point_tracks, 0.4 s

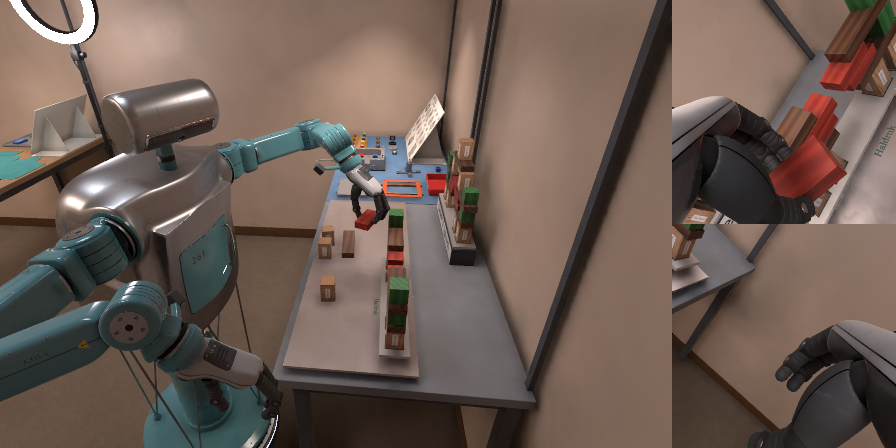R -138 273 579, 3 86 51, 100 1 -8, 53, tips 15 13 124, 21 81 125, 4 81 125. L 86 -21 1049, 2 86 51, -86 -24 45, 35, tips 15 -23 124, 21 -73 125, 4 -73 125. Base. Camera 729, -3 -86 -51
0: (230.6, 348.4, 0.518)
1: (220.7, 402.4, 0.582)
2: (267.8, 404.6, 0.576)
3: (0.015, 0.013, 0.124)
4: (0.021, 0.081, 0.125)
5: (0.004, 0.081, 0.125)
10: (367.2, 174.9, 0.988)
11: (357.6, 213.1, 1.062)
12: (375.6, 217.7, 1.037)
13: (0.015, -0.023, 0.124)
14: (0.021, -0.073, 0.125)
15: (0.004, -0.073, 0.125)
base: (0.000, 0.000, 0.000)

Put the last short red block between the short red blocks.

0: (230.4, 348.5, 0.518)
1: (220.7, 402.4, 0.582)
2: (267.7, 404.7, 0.576)
4: (0.021, 0.080, 0.125)
5: (0.005, 0.080, 0.125)
10: (387.1, 184.9, 0.901)
11: (377.1, 227.5, 0.967)
12: (393.0, 229.3, 0.958)
13: (0.016, -0.036, 0.121)
14: (0.020, -0.063, 0.123)
15: (0.004, -0.068, 0.124)
